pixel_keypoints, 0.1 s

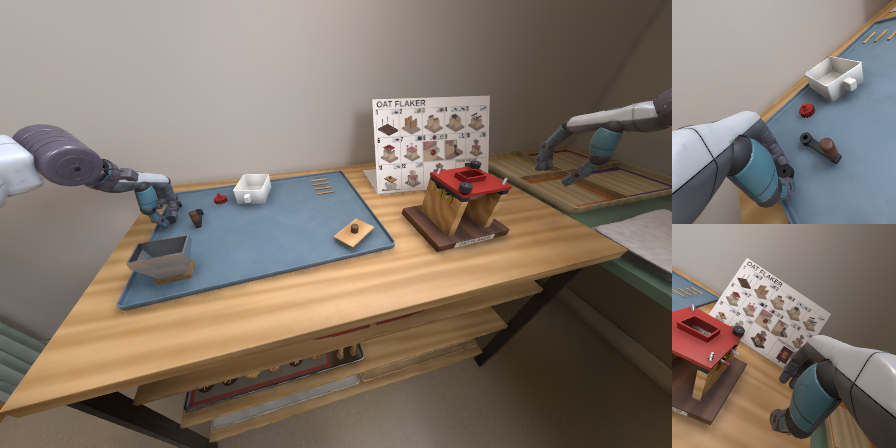R 530 -128 537, -6 71 70, -22 -69 69, 45, tips 22 25 153, 29 90 155, 6 91 154. L -468 -19 625, 0 78 62, 2 62 -78, 9, tips 21 -37 153, 24 -77 154, 9 -54 88. Camera 400, 0 -78 -62

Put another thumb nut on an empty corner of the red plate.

R762341500730429505708409495t500499500 L310430500331492505334485495t501492498i501508498m500500496
